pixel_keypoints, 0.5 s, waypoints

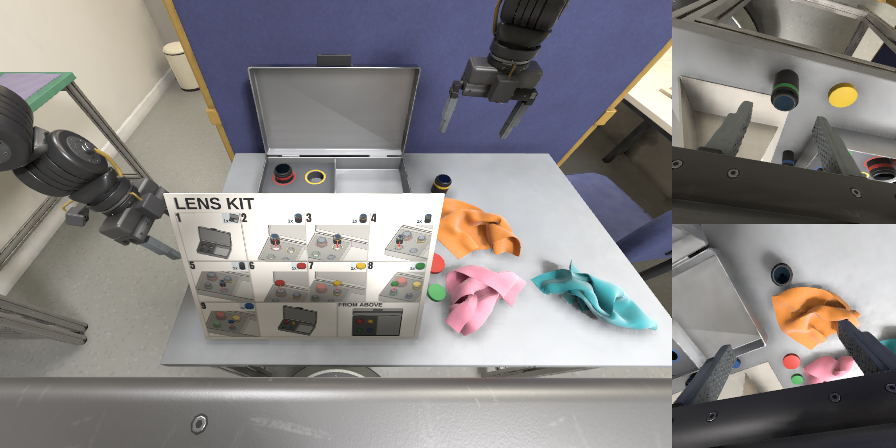R 283 -196 520, 0 59 81, 99 14 -10, 110. L -318 29 521, 34 55 76, 0 -81 58, 65. Base. Head 0 54. Camera 547, 0 -58 -81

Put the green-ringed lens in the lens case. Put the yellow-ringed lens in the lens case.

R661277557605347581661385511 L288466500
